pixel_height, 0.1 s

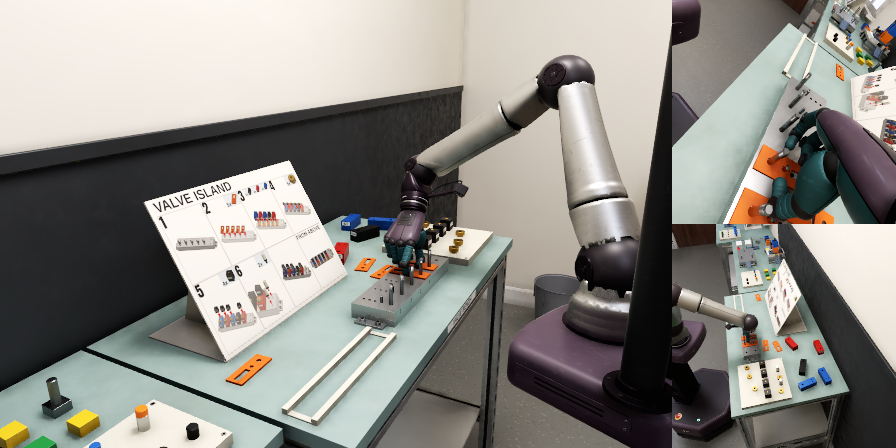R 156 435 1036, 7 100 -7, -51 -2 -86, 24, tips 15 18 107, 17 70 109, 7 45 63, -11 42 57, -22 42 52. Base. Camera 472, -1 29 96, 100 3 0

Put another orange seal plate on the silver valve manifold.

R413272039500500500503t500497500i500499500m500499500r501500499l500500500 B500500500
